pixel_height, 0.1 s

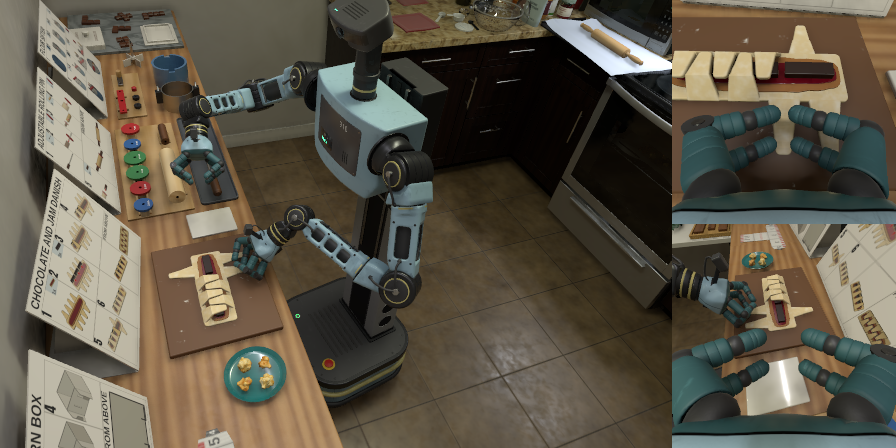R -290 910 1071, 15 50 -85, -99 0 -17, 29, tips 19 -23 109, 19 23 109, -19 23 109, -19 -23 109. L -177 1048 906, -73 63 -27, -35 0 94, 6, tips 19 11 108, 19 -11 107, -19 -15 108, -19 14 108. Base. Camera 1076, 6 69 72, 100 -8 0

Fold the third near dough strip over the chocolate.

R198184166500500500501t500500500i500500500m500501499r500499499 L234266034500501500494t500495496i500507494m500511493r500490493 B500500500
